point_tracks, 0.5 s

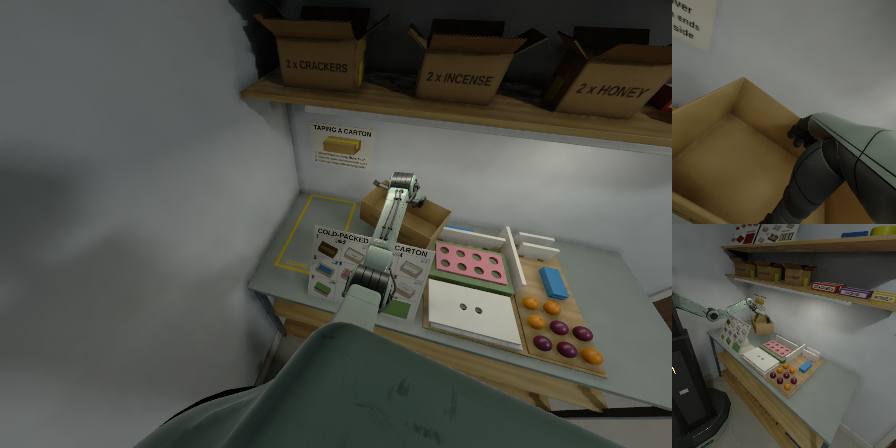R 276 -48 933, 0 66 75, 69 -54 48, 115, tips 18 -16 144, 27 137 142, 6 129 145, -16 137 139. Base. Head -66 49. Camera 882, 0 -66 -75
0: (408.5, 189.2, 0.843)
1: (392.1, 220.1, 0.901)
2: (409.9, 203.4, 0.966)
3: (0.018, -0.016, 0.144)
4: (0.027, 0.137, 0.142)
5: (0.006, 0.129, 0.145)
6: (-0.016, 0.137, 0.139)
base: (0.000, 0.000, 0.000)
head: (-1.152, 0.851)

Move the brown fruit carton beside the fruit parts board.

0: (436.0, 195.6, 0.817)
1: (415.1, 225.5, 0.881)
2: (436.5, 210.8, 0.934)
3: (0.019, -0.025, 0.141)
5: (0.005, 0.137, 0.143)
6: (-0.016, 0.138, 0.138)
